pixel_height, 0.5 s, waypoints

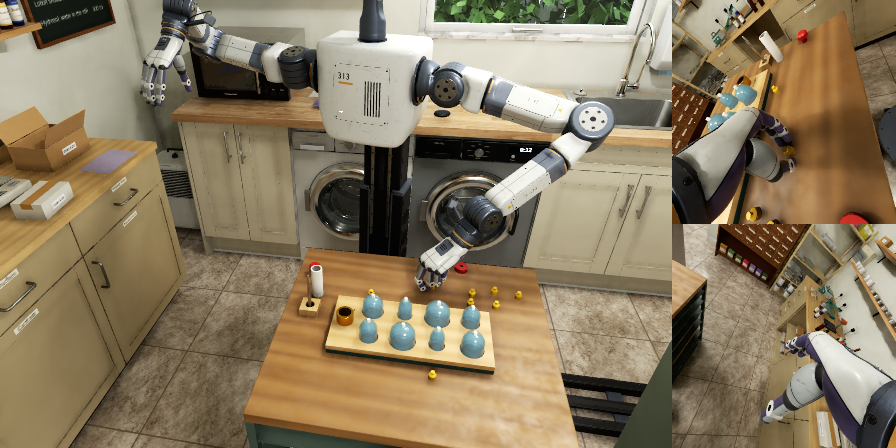R -427 385 1196, 0 100 0, -42 0 -91, 96, tips 15 -12 123, 21 106 124, 4 106 125, -13 107 122, -28 104 102. L 230 800 922, 0 100 0, 95 0 32, 24, tips 15 -27 124, 23 -67 126, 7 -66 125, -10 -40 66, -21 -39 60. Base. Camera 818, -1 55 83, 100 2 0

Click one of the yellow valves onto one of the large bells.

R172093433t500500500 L431282016500500500476t500494500i500512500m500512500r500500500l500500500 B500500500
